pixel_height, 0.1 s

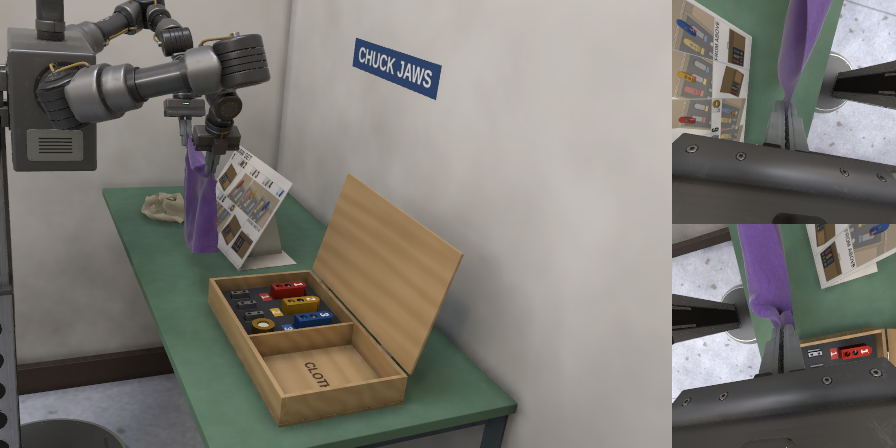R -262 530 1704, -16 93 34, 91 0 42, 3. L -374 534 1947, 15 94 -30, -91 1 -42, 2. Base. Camera 880, 4 35 93, 99 -12 0

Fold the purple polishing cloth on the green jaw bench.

R209172337507501503497 L186136360502500501499 B500500500
